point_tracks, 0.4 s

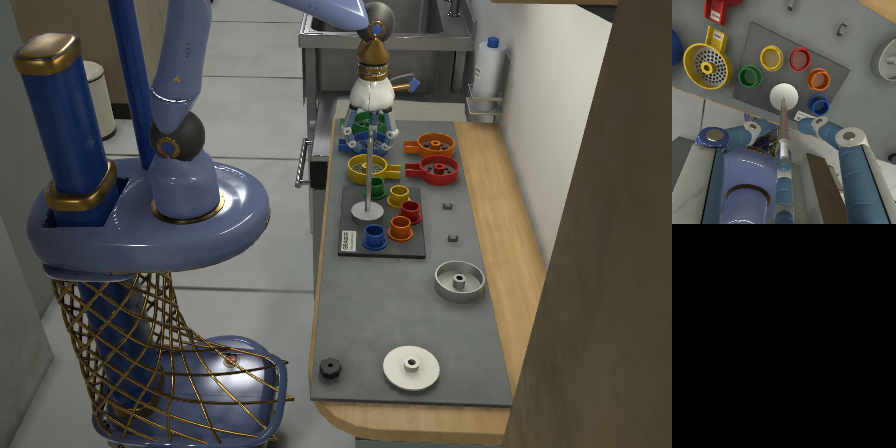R 71 -167 1339, 0 80 60, -18 59 -79, 38, tips 0 -27 146, 24 13 147, -23 14 147. Base. Camera 1742, 0 -80 -60
0: (371.4, 88.2, 1.267)
1: (371.2, 135.1, 1.362)
2: (367.4, 148.9, 1.316)
3: (0.000, -0.027, 0.146)
4: (0.024, 0.013, 0.147)
5: (-0.023, 0.014, 0.147)
base: (0.000, 0.000, 0.000)

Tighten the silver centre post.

0: (371.3, 88.5, 1.267)
1: (366.6, 135.3, 1.362)
2: (372.1, 149.4, 1.316)
4: (0.024, 0.014, 0.147)
5: (-0.024, 0.014, 0.147)
